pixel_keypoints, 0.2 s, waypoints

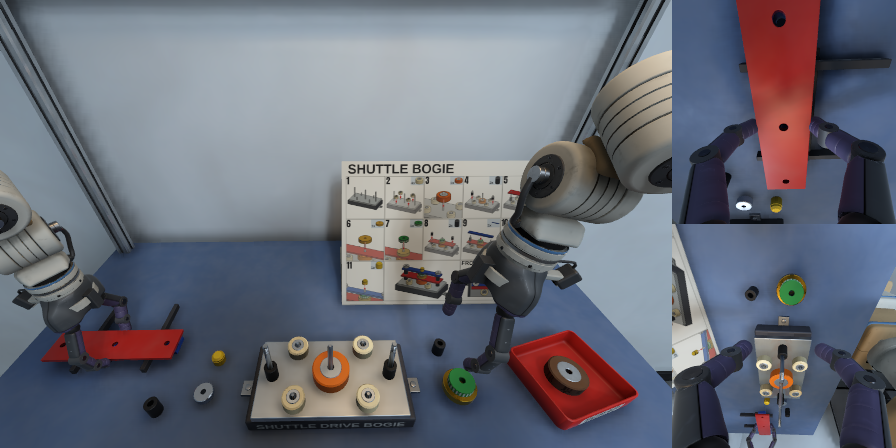R 171 150 399, -21 79 57, 2 59 -81, 66, tips 0 -42 146, 0 41 146. L -397 213 520, 8 81 58, -3 -58 81, 49, tips 0 33 146, 0 -33 146. Base. Camera 506, 0 -81 -59

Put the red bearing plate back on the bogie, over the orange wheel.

R653570500599622500619706500t500501500i500501500 L231597473283646467264688489t500468489i500545481 B501500500
